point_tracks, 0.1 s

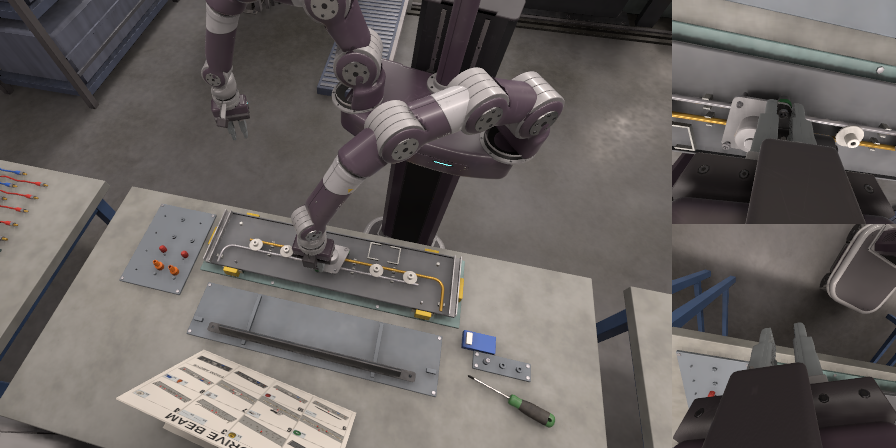R -290 -273 1152, 3 50 87, 98 -17 6, 24. L -51 109 1028, 4 50 86, -97 -19 15, 17. Base. Camera 1015, -2 -50 -87
0: (227.5, 101.5, 1.048)
1: (231.3, 133.5, 1.151)
2: (245.7, 131.2, 1.154)
10: (311.8, 243.3, 0.924)
11: (309.3, 262.3, 1.031)
12: (322.4, 265.1, 1.025)
base: (0.000, 0.000, 0.000)

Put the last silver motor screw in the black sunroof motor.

0: (227.6, 101.5, 1.048)
1: (231.3, 133.5, 1.151)
2: (245.7, 131.2, 1.154)
10: (315.9, 240.3, 0.896)
11: (311.8, 259.9, 1.003)
12: (327.6, 263.1, 0.997)
